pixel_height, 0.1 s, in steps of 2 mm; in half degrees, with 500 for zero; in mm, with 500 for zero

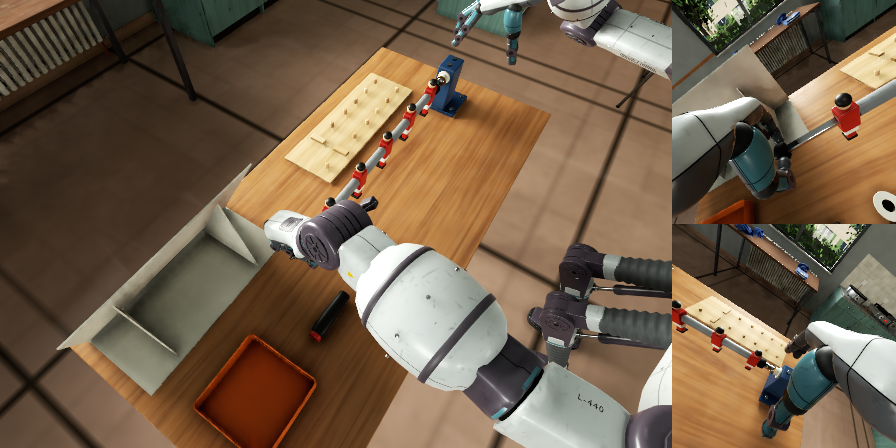R 371 555 870, 0 100 0, -82 0 57, 119, tips 21 -14 152, 30 130 154, 6 130 155. L -78 700 372, -1 100 1, 83 1 -56, 13, tips 25 -34 134, 26 -79 136, 9 -56 78. Camera 1619, 1 84 54, 100 -1 0

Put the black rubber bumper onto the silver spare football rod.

R484047532 L295252460500500500501t500501500i500499500m500500500
